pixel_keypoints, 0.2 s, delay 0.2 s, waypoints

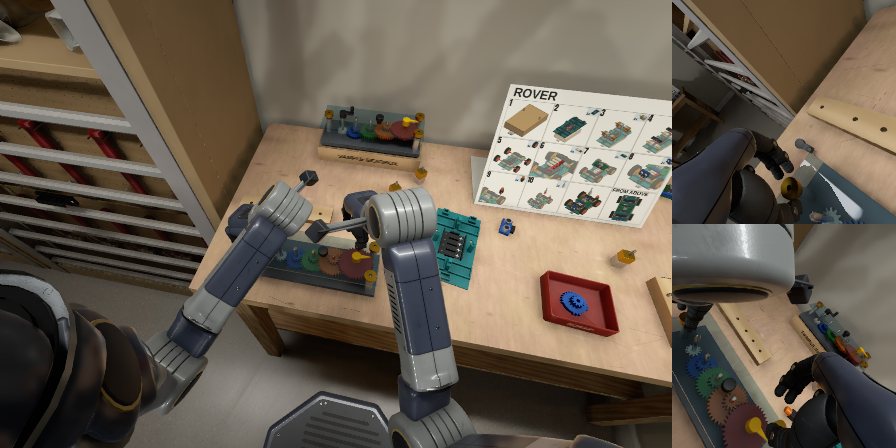R 39 22 619, 0 57 82, -22 -80 56, 29, tips 15 25 124, 24 69 125, 6 69 125, -10 40 66, -22 39 60. L -168 32 703, -1 57 82, 84 45 -30, 29, tips 15 -25 124, 24 -69 125, 6 -69 125, -10 -40 66, -21 -39 60. Base. Head 12 55. Camera 685, 0 -57 -82

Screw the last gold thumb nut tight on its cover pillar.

R523456498522529501517502496t500499500i500500500m500500500r500500500l500500500 L413473508433530507416515506t500500500i500501500m500501500r500500499l499500499 B500500500 E500500
